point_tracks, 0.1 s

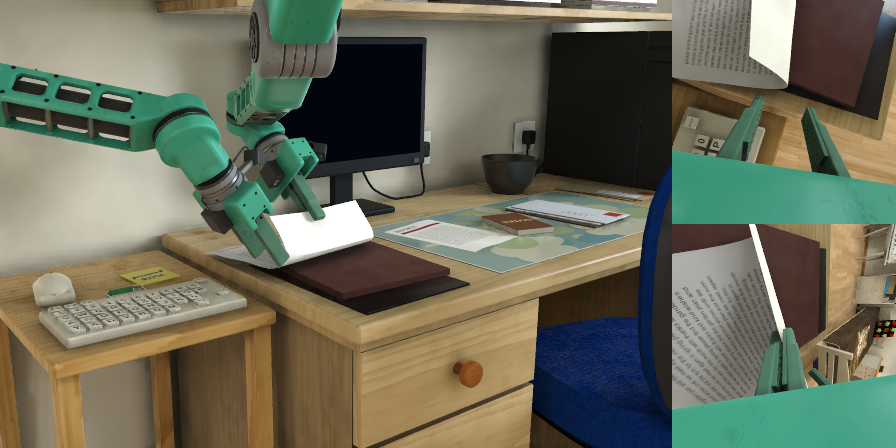R -25 0 1230, 52 80 -30, 52 -57 -64, 1. L -98 48 1118, 43 71 56, 67 17 -72, 50. Base. Camera 360, 0 -97 -23
0: (283.5, 166.3, 1.265)
1: (316.4, 226.5, 1.236)
2: (322.9, 219.1, 1.223)
10: (229.0, 196.9, 1.051)
11: (283.9, 259.8, 1.093)
12: (255.7, 250.3, 1.143)
base: (0.000, 0.000, 0.000)

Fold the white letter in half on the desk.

0: (295.6, 158.9, 1.246)
1: (326.4, 221.8, 1.220)
2: (332.8, 215.3, 1.207)
10: (229.1, 197.0, 1.050)
11: (284.0, 259.8, 1.093)
12: (255.8, 250.3, 1.143)
